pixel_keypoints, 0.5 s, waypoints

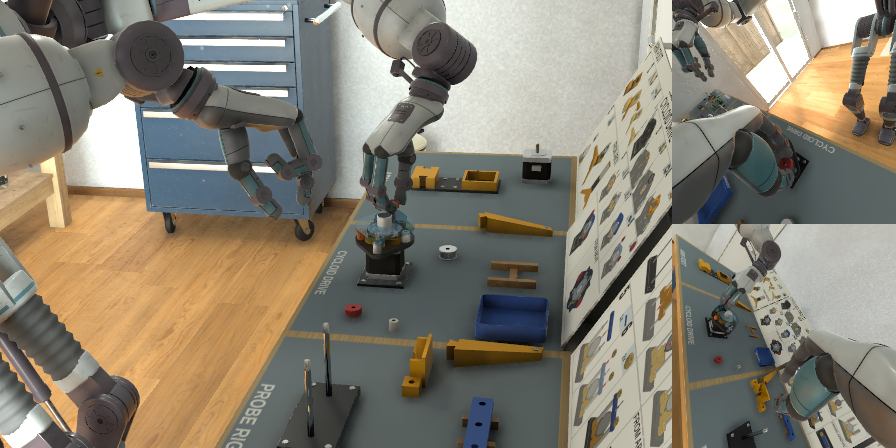R -61 -33 1258, 33 92 22, 85 -39 36, 10, tips 21 36 153, 24 79 155, 9 55 93. L 92 -43 1649, 4 92 39, 67 -32 67, 16, tips 20 -39 153, 33 -76 154, 8 -74 154. Base. Camera 691, -4 -93 -37

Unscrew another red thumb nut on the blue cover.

R418327500441467500461453500t500500500i500500500m500500500 L552357501553457499555464501t502487496i499506498m500505498 B500500500
